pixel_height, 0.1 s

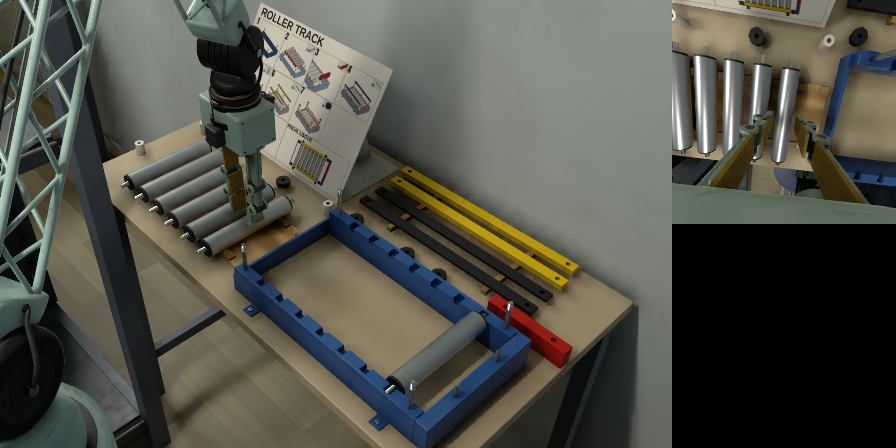R -172 917 1120, 0 100 0, 68 0 -73, 43. Camera 990, 0 65 76, 100 0 0

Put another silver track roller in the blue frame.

R245213055500500500499
